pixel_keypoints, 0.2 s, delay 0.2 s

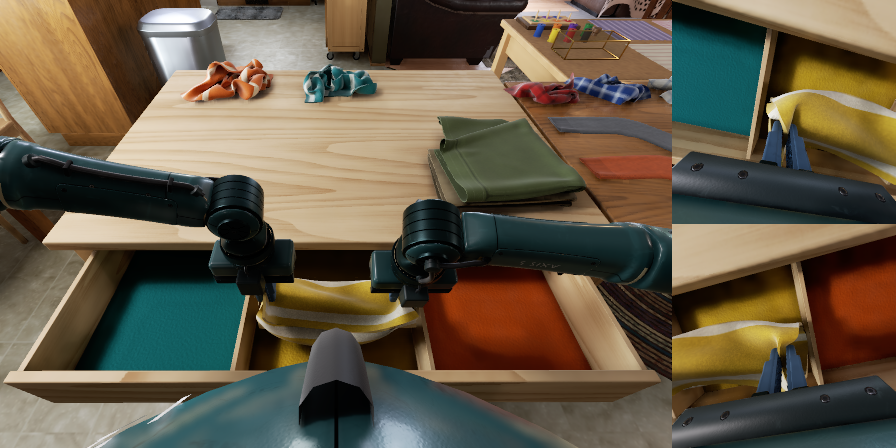R 105 116 533, 0 51 86, 100 0 0, 8. L -116 115 535, 0 64 77, 100 0 0, 8. Base. Head 0 48. Camera 1280, 0 -67 -74

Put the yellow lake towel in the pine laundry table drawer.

R574576543553614535566614535 L418556542439612535425613535 B500500500 E500500
